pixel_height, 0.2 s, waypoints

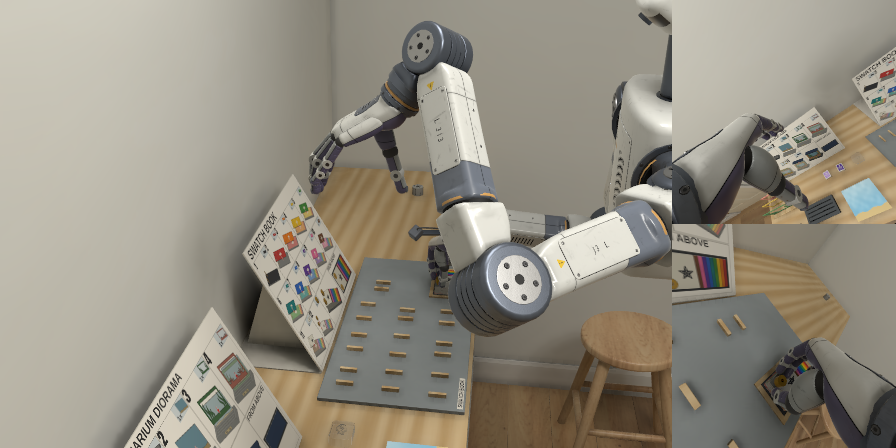R 225 965 1753, 1 100 1, -20 0 98, 21, tips 15 29 124, 23 64 125, 7 65 125, -10 41 63, -22 40 57. L 27 466 1132, 0 100 0, 98 0 -19, 96, tips 15 12 123, 21 -106 124, 4 -106 125, -13 -107 122, -28 -104 102. Base. Camera 1015, -1 42 91, 100 2 0

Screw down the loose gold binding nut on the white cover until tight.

R438277051499438500501t500500500i500499500m500500500r500500502l500500501 L359182548500500500500 B500500500
